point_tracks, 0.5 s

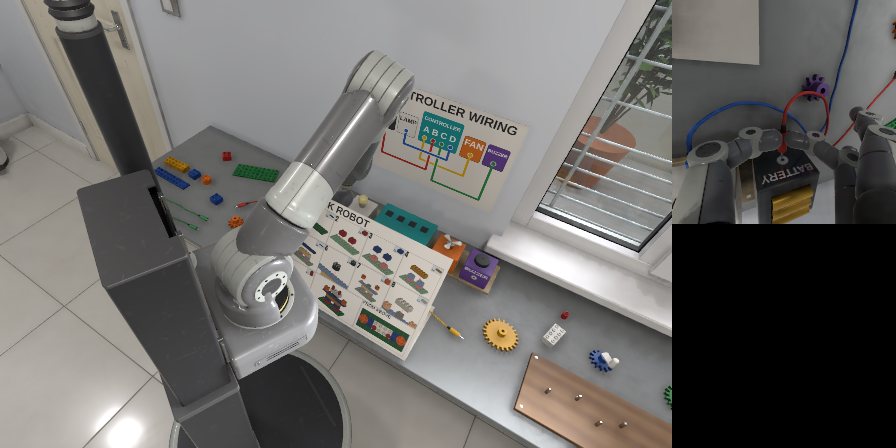R -43 -31 1324, -34 49 80, -77 -63 7, 2, tips 0 -14 158, 30 94 177, 0 11 160, -30 98 176. Base. Camera 992, 5 -68 -73
0: (334.2, 193.1, 1.228)
1: (324.5, 215.7, 1.323)
2: (319.3, 211.4, 1.325)
3: (0.000, -0.014, 0.158)
4: (0.030, 0.094, 0.177)
5: (0.000, 0.011, 0.160)
6: (-0.030, 0.098, 0.176)
base: (0.000, 0.000, 0.000)

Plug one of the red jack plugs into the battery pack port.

0: (335.0, 192.2, 1.231)
1: (325.0, 214.5, 1.327)
2: (320.3, 210.7, 1.328)
3: (0.000, 0.001, 0.147)
5: (0.000, -0.015, 0.141)
6: (-0.030, 0.097, 0.176)
